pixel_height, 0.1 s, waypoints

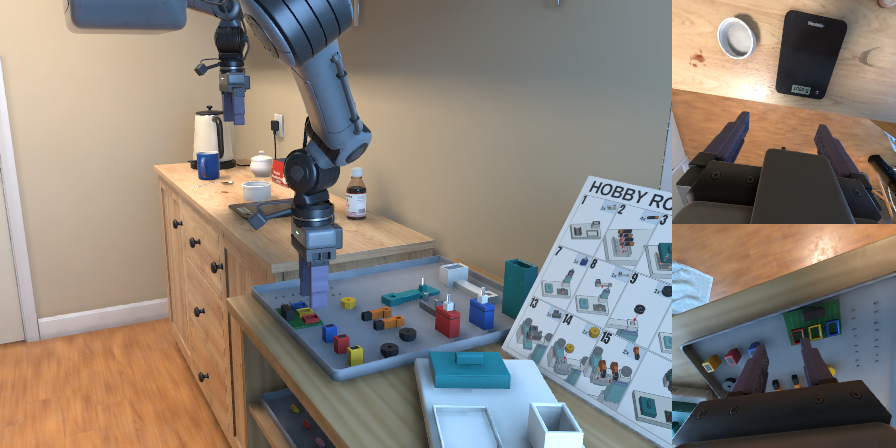R -38 375 945, 0 100 1, -32 -1 95, 46. L -279 158 1689, 0 100 0, 42 0 -91, 94. Base. Camera 441, 0 26 97, 100 0 0

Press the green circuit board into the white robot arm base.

R288288060500492500500 L233118282 B500500500
